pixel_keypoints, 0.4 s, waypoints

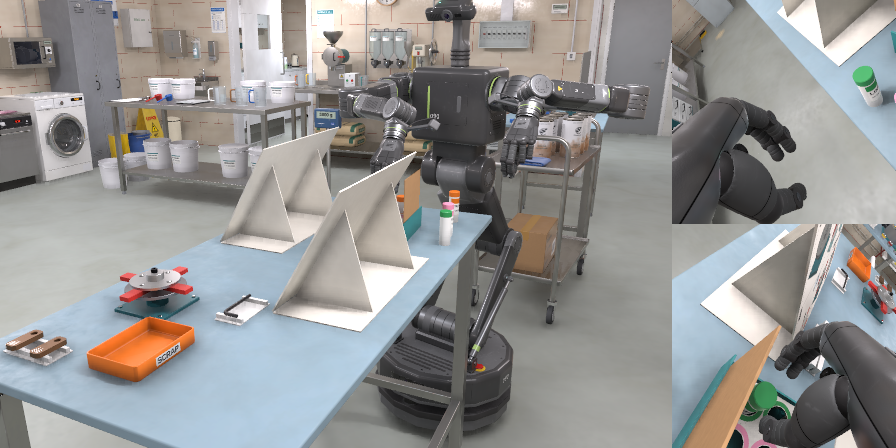R 149 -86 1570, 0 95 30, -37 28 -89, 46, tips 15 16 124, 24 77 125, 6 77 125, -10 40 66, -21 39 60. L 456 -139 1533, 1 95 30, 52 -26 81, 31, tips 15 -24 124, 24 -70 125, 6 -69 125, -10 -40 66, -21 -39 60. Base. Camera 1380, -1 -95 -30

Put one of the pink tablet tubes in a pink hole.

R569362587570420582564427589t500500500i500499500m500500500l500500500 L677349500675416498670420502t500501500i499500500m500500500r500499499l500500500 B500500500
